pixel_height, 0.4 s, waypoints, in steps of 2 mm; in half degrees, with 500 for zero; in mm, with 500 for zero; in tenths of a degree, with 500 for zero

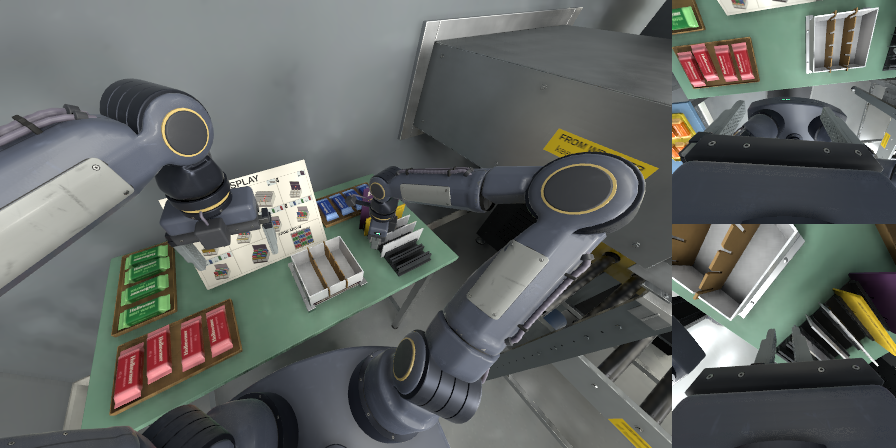R 121 557 418, 0 100 0, 26 0 97, 22. L -168 322 215, 0 100 0, 96 0 27, 110. Base. Camera 1533, 0 75 66, 100 0 0

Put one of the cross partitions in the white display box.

R399231486500439500500 L237253606500500500500 B500500500
